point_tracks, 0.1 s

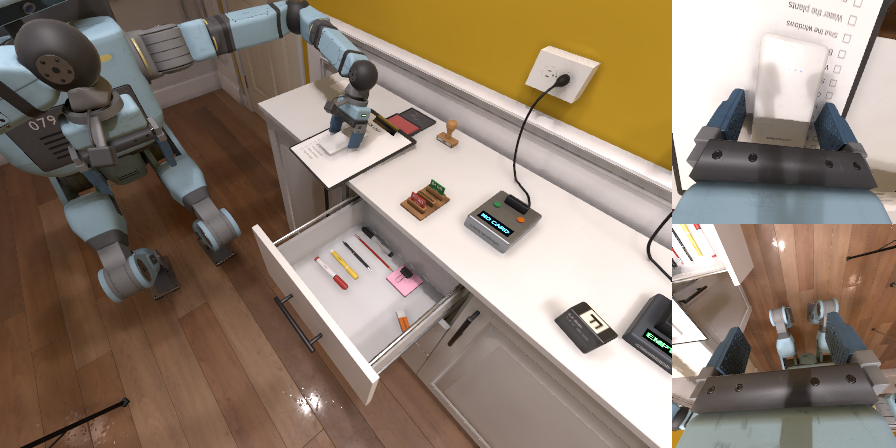R -325 -91 508, 2 63 78, -79 49 -37, 94. L 25 -264 935, -27 74 61, -57 -64 52, 86. Camera 818, -2 -63 -78
0: (88.0, 97.9, 0.414)
1: (169.5, 153.1, 0.529)
2: (97.1, 182.6, 0.487)
10: (356.1, 95.0, 0.862)
11: (333.4, 126.4, 0.963)
12: (354.2, 143.9, 0.908)

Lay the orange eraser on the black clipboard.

0: (88.1, 97.8, 0.414)
1: (169.6, 153.1, 0.529)
2: (97.2, 182.5, 0.487)
10: (356.1, 93.4, 0.858)
11: (333.3, 125.1, 0.959)
12: (354.2, 142.5, 0.903)
